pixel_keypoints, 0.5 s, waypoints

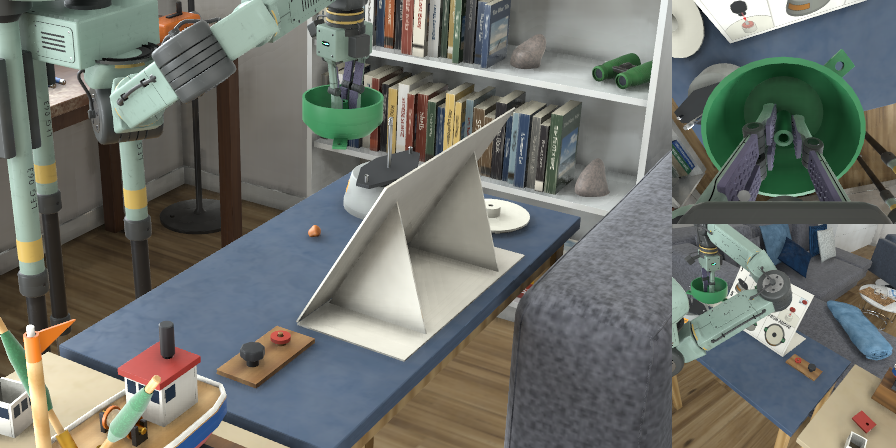R 13 -202 1936, -1 91 42, -75 27 -61, 16. Base. Camera 862, 1 -91 -42

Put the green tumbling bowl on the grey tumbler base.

R557207559559303553549303562 B500500500
